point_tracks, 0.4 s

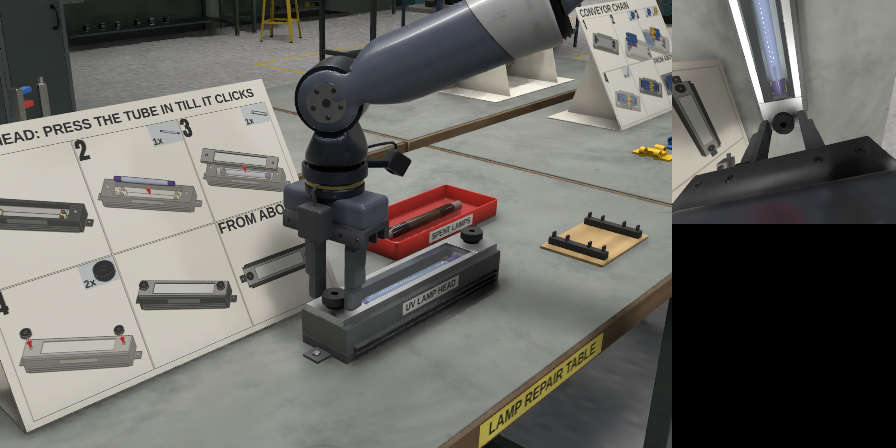R -1 76 869, 0 93 37, 79 23 -57, 40. Base. Camera 1316, 0 -93 -37
0: (333.8, 189.9, 0.825)
1: (313.6, 283.6, 0.886)
2: (355.5, 298.3, 0.852)
base: (0.000, 0.000, 0.000)

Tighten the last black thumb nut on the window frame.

0: (333.6, 189.6, 0.824)
1: (307.9, 293.1, 0.863)
2: (359.9, 288.1, 0.874)
